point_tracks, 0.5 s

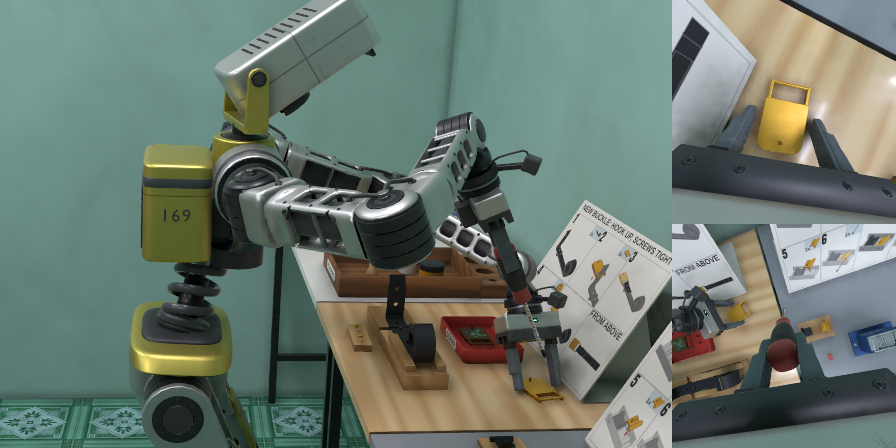R 262 54 1517, 38 88 28, 7 28 -96, 28. L 359 281 1771, 13 97 -22, -93 4 -37, 66. Base. Camera 1528, 6 -96 -26
0: (479.8, 188.7, 1.483)
1: (502.8, 253.8, 1.540)
2: (510.3, 263.6, 1.494)
10: (524.5, 314.2, 1.798)
11: (515.2, 383.0, 1.756)
12: (556.5, 378.1, 1.787)
base: (0.000, 0.000, 0.000)

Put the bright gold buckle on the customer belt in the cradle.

0: (479.7, 188.5, 1.483)
1: (503.5, 254.6, 1.535)
2: (509.5, 262.3, 1.498)
10: (524.4, 314.4, 1.798)
11: (519.3, 382.7, 1.759)
12: (552.4, 378.8, 1.784)
